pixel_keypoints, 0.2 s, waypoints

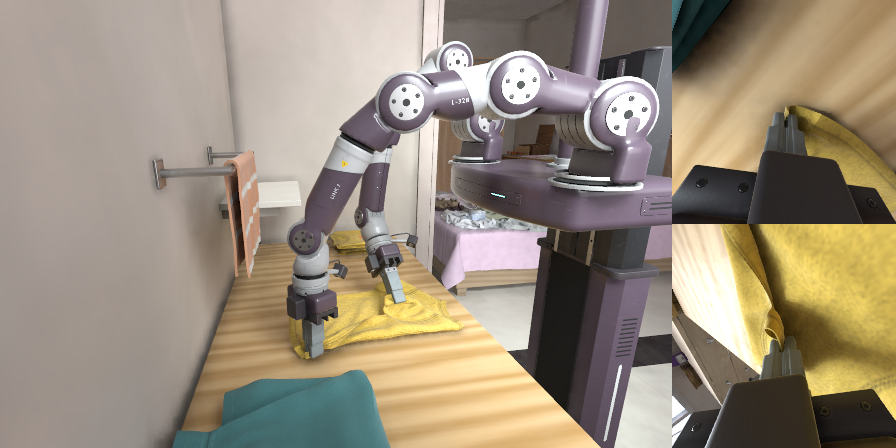R 145 176 846, 26 87 -41, -24 47 85, 4. L -42 239 690, 3 98 21, -65 -14 75, 2. Base. Camera 1212, -3 -96 -26

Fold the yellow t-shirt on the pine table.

R544541500561608504559611497 L474584512474671499479676504 B500500500
